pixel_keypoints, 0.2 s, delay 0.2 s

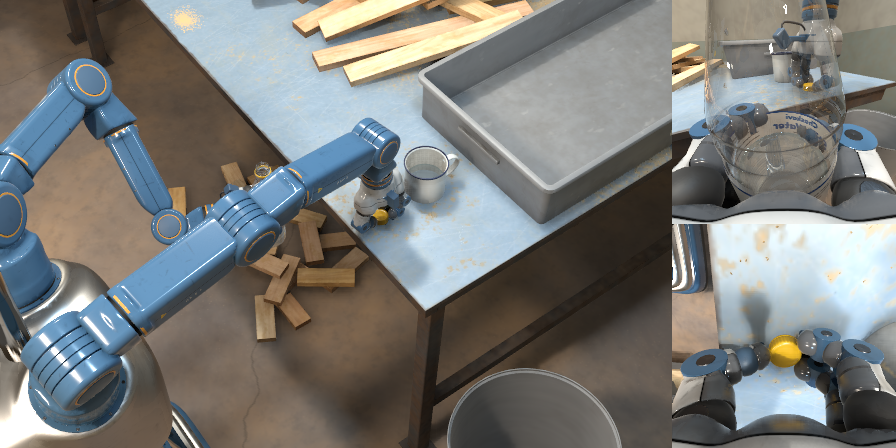R 86 -18 1962, 8 58 81, 72 -60 35, 22, tips 0 -23 107, 16 20 109, -16 21 109. L -108 -35 1968, 97 -19 13, 23 76 -61, 23, tips 0 23 113, 15 -23 116, -15 -23 115. Camera 1535, -2 -63 -78

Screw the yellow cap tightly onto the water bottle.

R540428499538490501547478498t500503499i500497498m501497498 L384489500445480502443463498t500488494i501509497m501509497
